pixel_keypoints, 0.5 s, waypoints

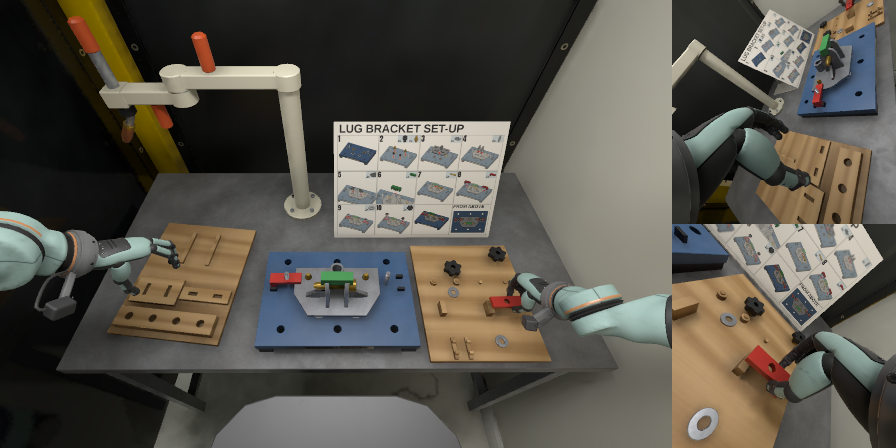R 383 167 670, 0 62 78, 0 -78 62, 10, tips 13 23 104, 13 54 105, 6 38 53. L -316 89 538, 0 63 78, -64 60 -48, 60, tips 13 -3 104, 20 -75 105, 5 -75 105. Base. Head 0 50. Camera 689, 0 -62 -78

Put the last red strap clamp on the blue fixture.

R689538428661594443658580434t501514496i502486496m500500500 L280513500295601497340552502t500500500i500500500m500500500 B500500500
